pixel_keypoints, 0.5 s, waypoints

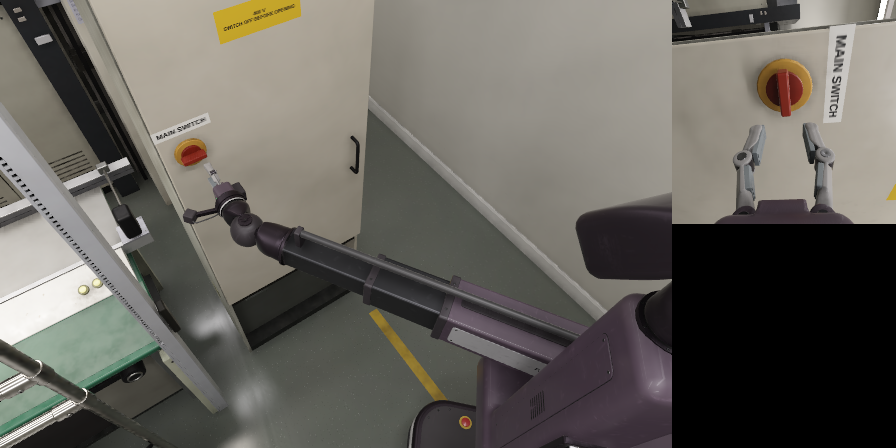R -297 -117 1052, -55 -67 50, 2 -61 -79, 35. Camera 2124, -1 -59 -81

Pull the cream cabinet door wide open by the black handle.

R424469504402434504405403507
